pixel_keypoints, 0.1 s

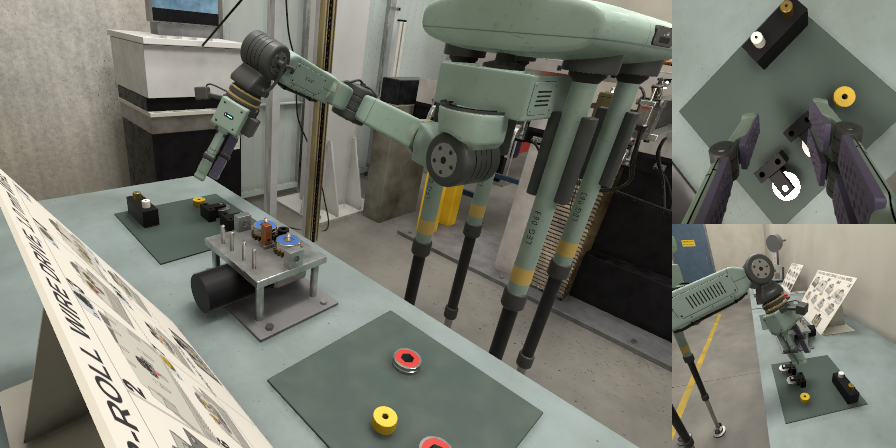R -257 -110 817, -52 82 25, 2 -28 96, 41. Base. Camera 390, 9 -90 -43

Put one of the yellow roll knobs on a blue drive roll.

R385340539361424546368413541 B500500500
